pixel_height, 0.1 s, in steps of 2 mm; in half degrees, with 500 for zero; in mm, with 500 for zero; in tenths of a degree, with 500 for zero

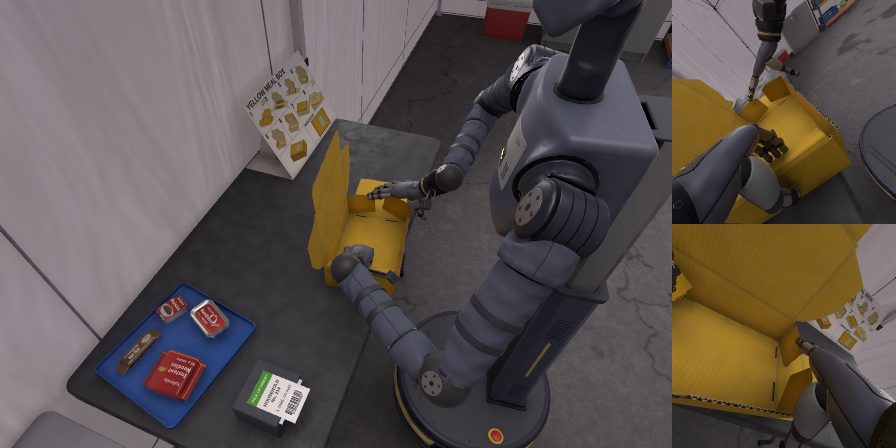R 166 941 907, -8 100 4, -85 -9 51, 96, tips -7 -24 113, 27 145 95, 10 153 102, -18 145 97, -38 124 85. L 50 946 687, 2 99 12, -28 12 -95, 51, tips 15 -15 124, 21 -81 126, 4 -81 125, -12 -80 121, -28 -77 110. Base. Camera 1759, -2 73 68, 100 3 0

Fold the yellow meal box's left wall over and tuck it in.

R398214407499499498500t500498499i500500499m497491509r500500500l500500500 L363273406500500500485t499494499i500504500m500503500r500499500l500499500 B500500500
